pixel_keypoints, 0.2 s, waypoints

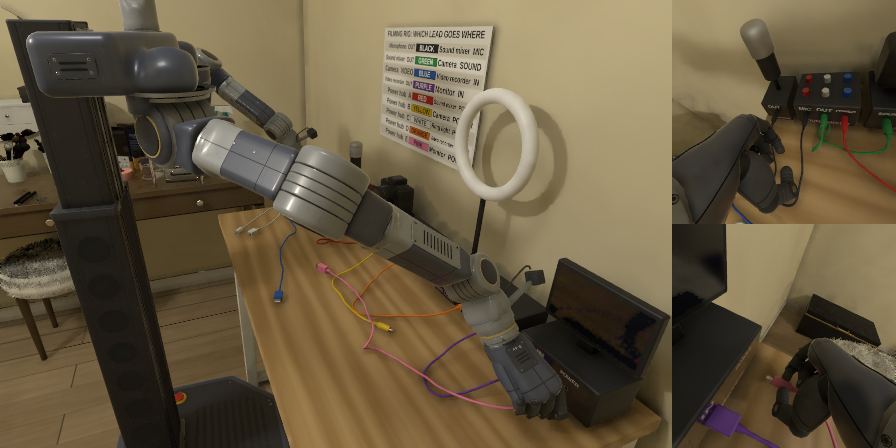R 322 293 654, 27 82 50, 37 39 -84, 1, tips 17 34 106, 19 56 108, 7 45 63, -10 43 56, -22 42 51. L -63 -123 1357, 19 97 18, -54 25 -80, 9, tips 17 -29 107, 18 -64 108, 6 -44 74, -10 -40 66, -21 -39 59. Base. Camera 567, 0 -91 -43

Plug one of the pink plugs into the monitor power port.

R707693512704760507712772514t501504498i501495497m500499500r500500500l500500500 L473390500477445497484442503t500500500i500500500m500500500r500500500l500500500 B500500500
